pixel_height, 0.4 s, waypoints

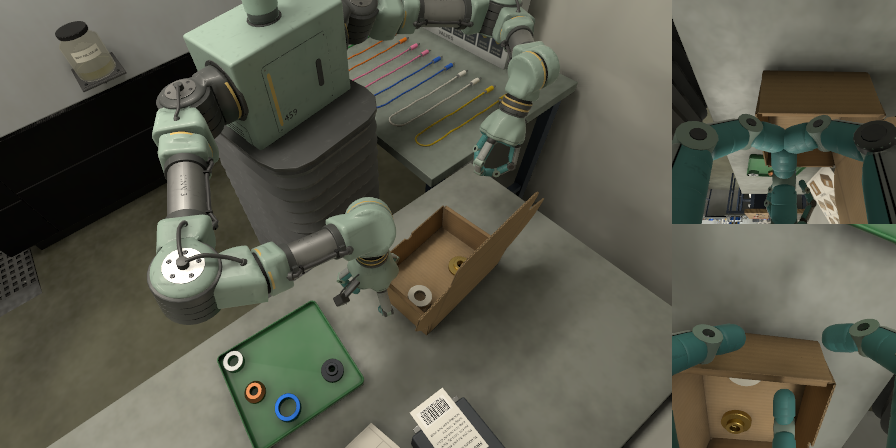R -7 762 376, 0 100 0, -33 0 94, 60, tips 0 -39 140, 33 19 140, -33 19 139. L 254 720 640, -34 88 -33, 92 23 -33, 0, tips 0 7 132, 6 -3 133, -5 -3 133. Base. Camera 869, -9 80 59, 99 12 0

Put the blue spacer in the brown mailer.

R341331101499445500499t500500500i500500500m500500500 L480173149500500500501t500491493i487507489m514508489 B500500500
